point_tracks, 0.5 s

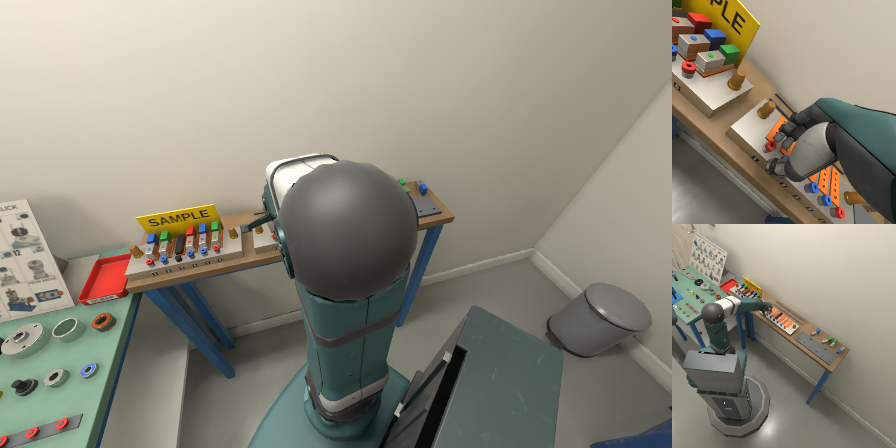R -169 26 734, -2 71 70, -37 -66 66, 25, tips 15 27 124, 23 67 126, 7 67 125. Base. Head -53 44. Camera 600, 0 -72 -69
0: (269.3, 199.4, 0.650)
1: (277.8, 237.6, 0.719)
2: (274.3, 226.7, 0.749)
3: (0.015, 0.027, 0.124)
4: (0.023, 0.067, 0.126)
5: (0.007, 0.067, 0.125)
base: (0.000, 0.000, 0.000)
head: (-0.924, 0.768)

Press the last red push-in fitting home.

0: (271.3, 206.0, 0.660)
1: (280.3, 243.1, 0.729)
2: (276.6, 232.4, 0.759)
3: (0.015, 0.026, 0.124)
4: (0.024, 0.068, 0.126)
5: (0.007, 0.068, 0.125)
